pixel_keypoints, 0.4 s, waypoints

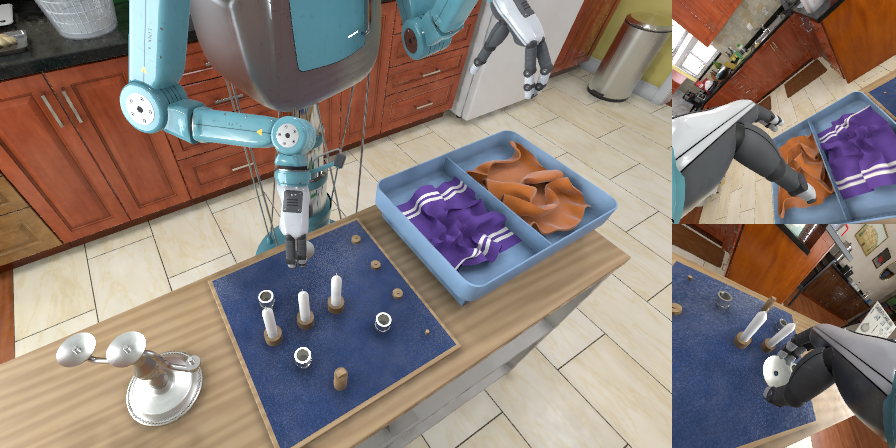R -71 49 748, -1 65 76, -8 75 -65, 48, tips 15 16 124, 24 79 126, 7 79 125. L 311 -270 693, -2 66 75, -69 -55 46, 96, tips 15 12 123, 21 -106 124, 4 -106 125. Base. Camera 713, 2 -66 -75

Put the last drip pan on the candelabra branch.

R386528283409575309392613315t500504500i500497500m500498500 L690178500637266500693301500
